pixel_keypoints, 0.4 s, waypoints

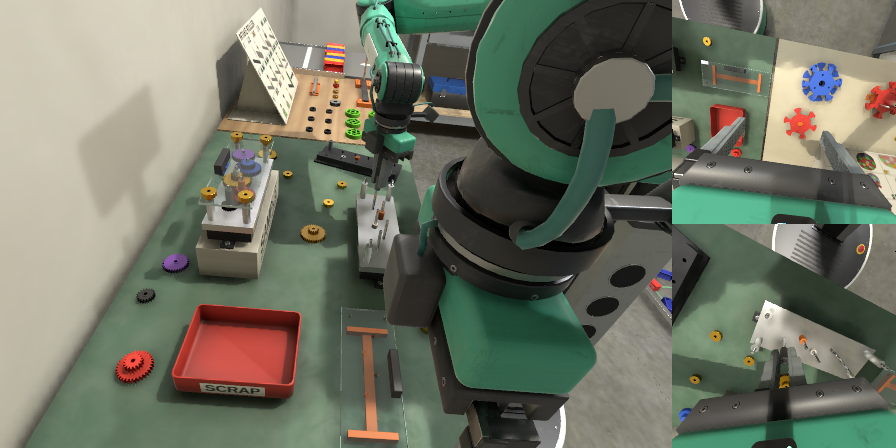R 94 -96 838, -10 78 61, 55 56 -62, 12. L 62 105 254, -10 78 62, -2 62 -78, 110. Base. Camera 552, 10 -78 -62

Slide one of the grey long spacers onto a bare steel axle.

R553358505540431501545438509 L658536501614886500579620501 B500500500
